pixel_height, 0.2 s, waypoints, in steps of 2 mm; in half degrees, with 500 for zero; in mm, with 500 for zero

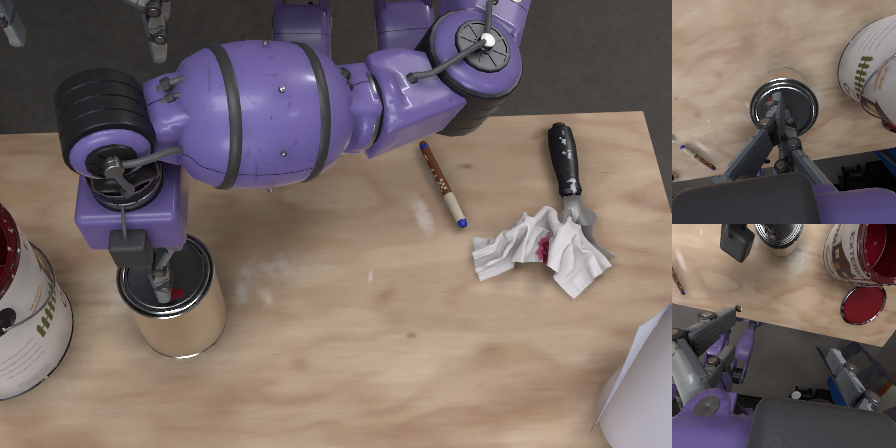R -245 622 563, 0 100 0, -100 0 -4, 128. L -185 776 388, 0 100 0, -100 0 -4, 0. Camera 1776, 0 87 49, 100 0 0

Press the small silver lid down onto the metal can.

R090036577 L163266497500500500500
